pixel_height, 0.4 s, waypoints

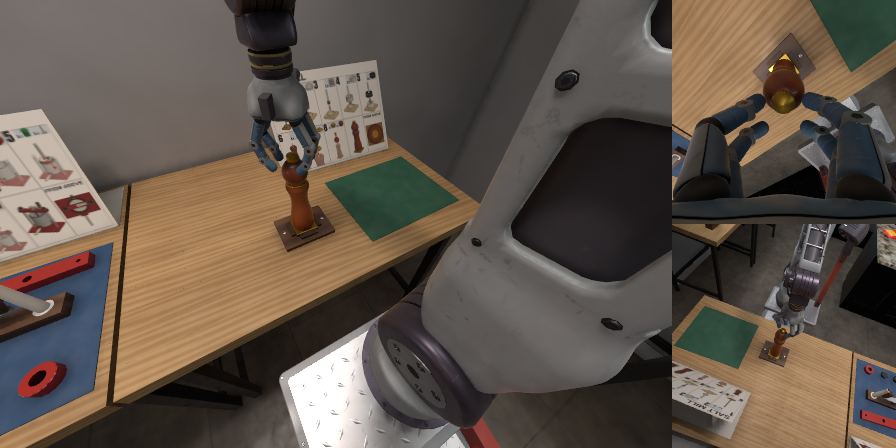R -92 254 384, 0 100 0, 98 0 -19, 40, tips 18 -28 147, 18 28 147, -18 28 147, -18 -27 146. Camera 483, 0 76 65, 100 0 0

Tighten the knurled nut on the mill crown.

R294160229500427500499t500500500i500500500m500500500r500500500
